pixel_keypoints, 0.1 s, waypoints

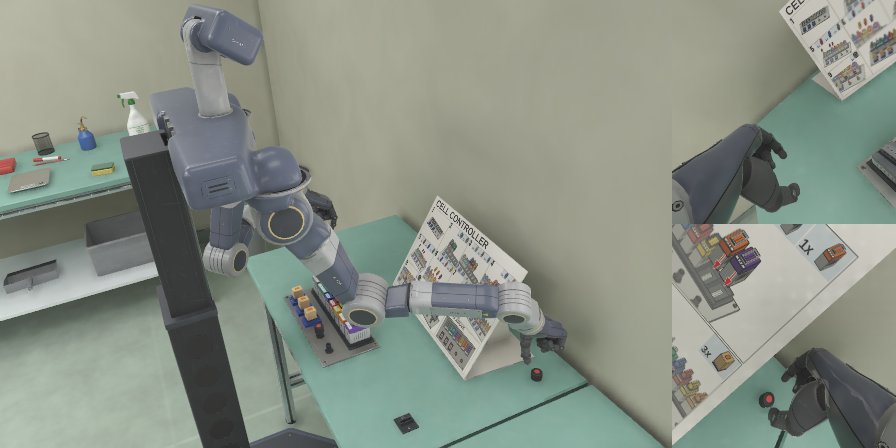R 454 292 1265, 9 87 48, 82 -34 46, 26, tips 15 19 124, 15 75 126, 6 43 74, -10 40 66, -21 39 60. L -40 13 1715, 10 87 49, -95 23 -22, 24, tips 15 -19 124, 15 -73 125, 7 -43 74, -10 -40 66, -21 -39 59. Base. Camera 986, -9 -87 -49

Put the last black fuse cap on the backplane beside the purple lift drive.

R703629501693697502704686500t500501499i500500500m500500500r500501500l500500500 L482453500477508500494502500t499501500i499500501m500499499r500500500l501500500 B500500500
